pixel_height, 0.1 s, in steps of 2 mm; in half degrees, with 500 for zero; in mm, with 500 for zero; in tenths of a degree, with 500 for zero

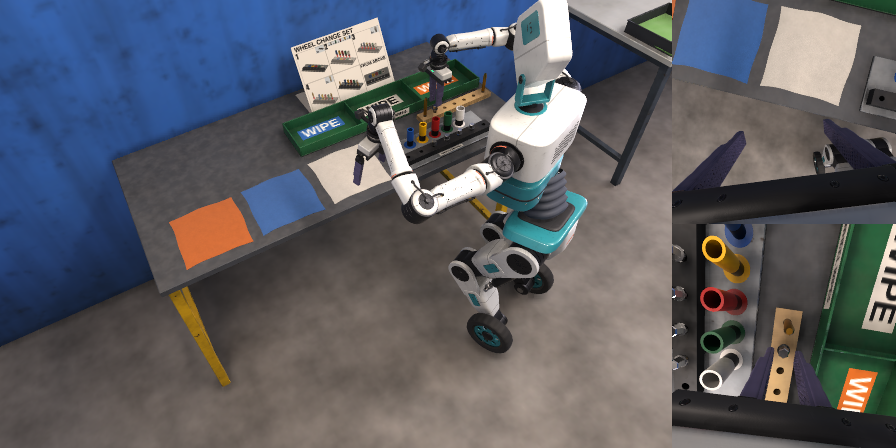R 300 1365 1824, 0 100 0, -46 0 89, 33. L 10 1245 1310, -16 98 13, 64 0 76, 128. Base. Camera 2264, -6 76 65, 100 8 0

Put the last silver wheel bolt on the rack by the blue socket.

R435101447
